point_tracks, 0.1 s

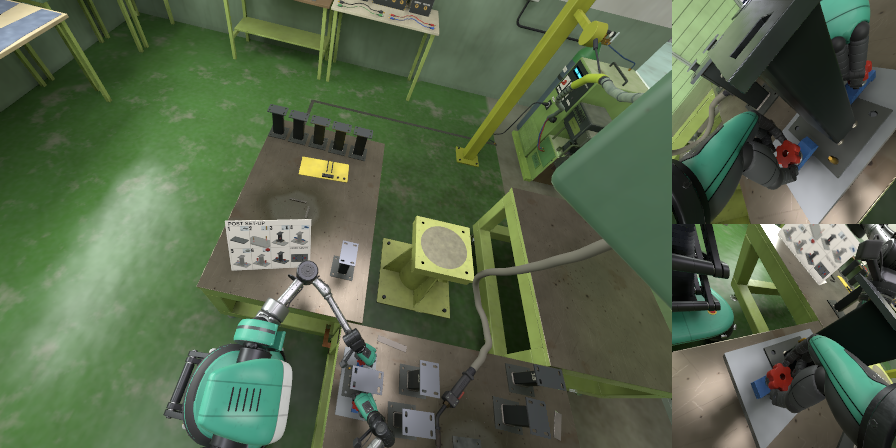R 91 776 1205, -14 52 84, -43 -80 42, 22, tips 15 20 124, 15 72 125, 6 43 74, -10 40 66, -22 39 59. L 123 633 1298, -13 52 84, -86 -49 16, 23, tips 15 -20 124, 15 -72 125, 6 -44 74, -10 -40 66, -21 -39 59. Base. Camera 1475, 14 -52 -84
0: (362.2, 404.0, 1.104)
1: (358.3, 408.5, 1.197)
2: (353.8, 398.0, 1.214)
3: (0.015, 0.020, 0.124)
4: (0.015, 0.072, 0.125)
5: (0.006, 0.043, 0.074)
6: (-0.010, 0.040, 0.066)
7: (-0.022, 0.039, 0.059)
10: (367.6, 356.4, 1.197)
11: (357.5, 356.9, 1.301)
12: (365.6, 362.2, 1.294)
13: (0.015, -0.020, 0.124)
14: (0.015, -0.072, 0.125)
15: (0.006, -0.044, 0.074)
16: (-0.010, -0.040, 0.066)
17: (-0.021, -0.039, 0.059)
base: (0.000, 0.000, 0.000)

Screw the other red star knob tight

0: (362.2, 403.9, 1.105)
1: (356.6, 407.0, 1.199)
2: (355.4, 399.4, 1.213)
3: (0.016, 0.028, 0.123)
4: (0.016, 0.066, 0.124)
5: (0.006, 0.043, 0.071)
6: (-0.010, 0.040, 0.063)
7: (-0.021, 0.039, 0.057)
10: (367.5, 356.4, 1.197)
11: (358.1, 355.6, 1.305)
12: (364.8, 363.5, 1.291)
13: (0.015, -0.018, 0.124)
15: (0.006, -0.043, 0.073)
17: (-0.021, -0.040, 0.059)
